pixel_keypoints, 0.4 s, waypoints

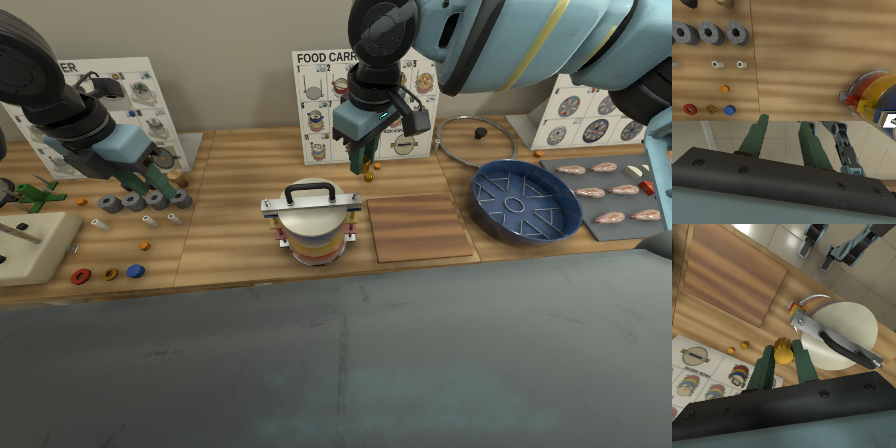R 49 -115 416, 0 49 87, -68 64 -36, 26. L -326 -62 403, 0 50 87, 99 12 -7, 43. Base. Head -6 60. Camera 552, 0 -50 -87

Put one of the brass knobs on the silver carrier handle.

R526333443523421447516431466 L256362501 B500500500 E501500
